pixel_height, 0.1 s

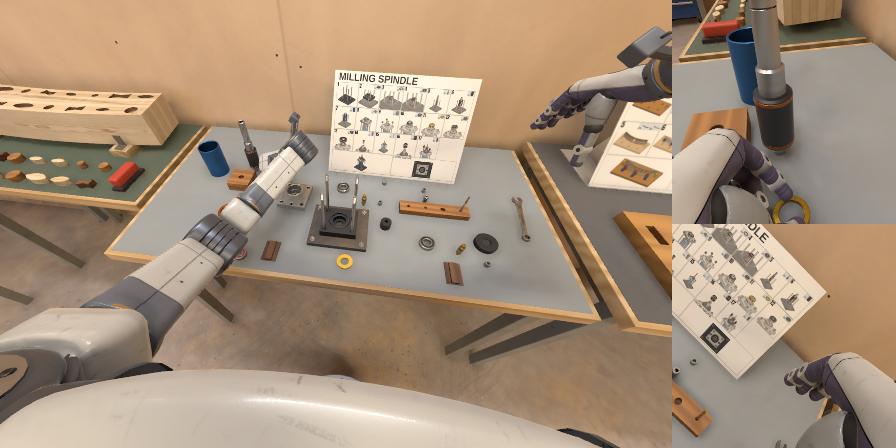R 411 256 395, 0 100 0, -4 0 100, 96, tips 15 -12 123, 21 106 124, 4 106 125, -13 107 122, -28 104 102. L -201 533 651, -2 85 53, 100 0 4, 6, tips 16 -33 124, 15 -64 125, 6 -44 72, -10 -40 64, -22 -39 58. Camera 549, 0 79 61, 100 0 0

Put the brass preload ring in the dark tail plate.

R556139293t500500500i500500500m500500500r500500500l500500500 L276166025500500500494t500492498i501508498m500500497r500500497l501499498
